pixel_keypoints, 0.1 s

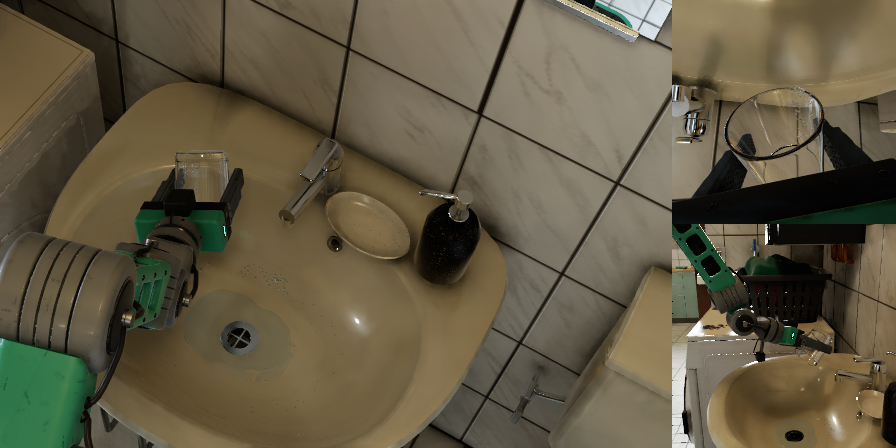R -177 -61 1449, 15 -53 83, -99 -1 16, 76. Camera 1316, 10 -51 -86

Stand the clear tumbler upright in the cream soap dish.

R348502500400433500340432499
